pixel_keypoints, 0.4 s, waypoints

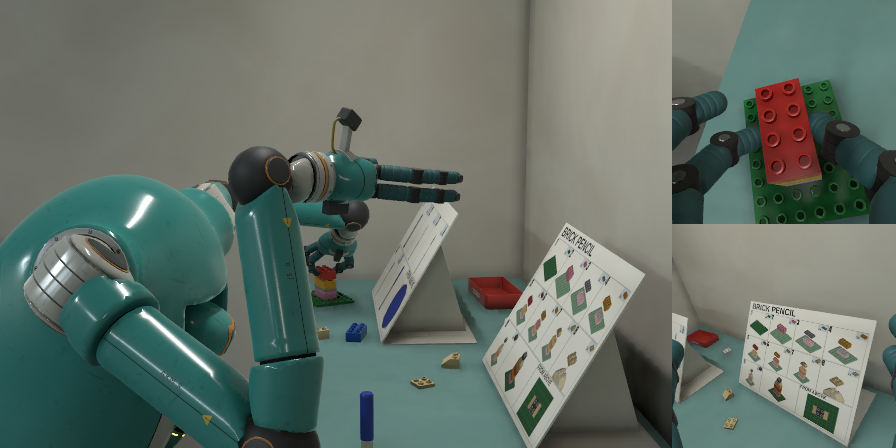R 92 -63 1156, 75 -5 66, 65 24 -72, 126, tips 0 -75 146, 12 74 147, -12 74 147. L -26 106 2140, -27 54 80, 96 17 21, 37, tips 0 23 147, 12 -44 147, -12 -18 147. Base. Camera 548, -1 -99 -17

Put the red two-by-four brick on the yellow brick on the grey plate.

R500428500 L502526500497568500480564501t500489497i500500500m500515495 B500500500
